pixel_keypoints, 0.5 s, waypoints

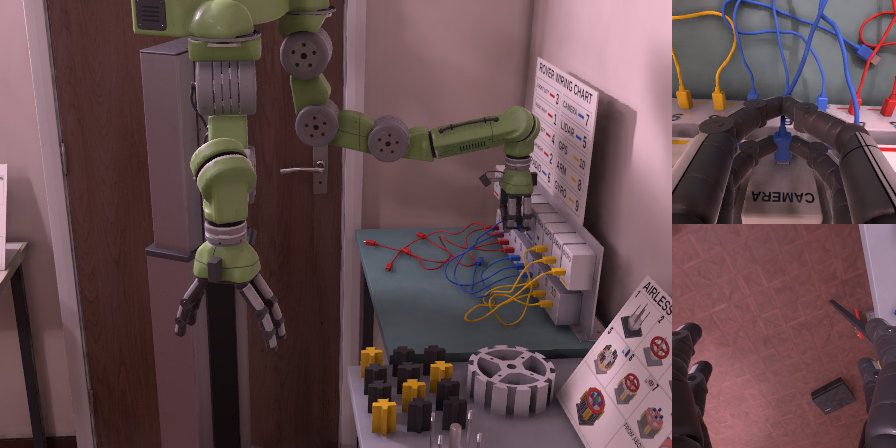R -160 160 1289, -1 93 37, 96 11 -27, 126, tips 18 -74 147, 18 74 147, -18 74 147, -18 -74 147. L 435 4 2082, 3 93 37, -10 -36 93, 0, tips 19 3 147, 18 -4 147, -18 -11 146, -18 10 146. Base. Camera 918, 1 -93 -37

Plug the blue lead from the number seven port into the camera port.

R392548500352646500440667500 L681431500677498500680502500t500470479i500541466m500542470r500458470 B500500500
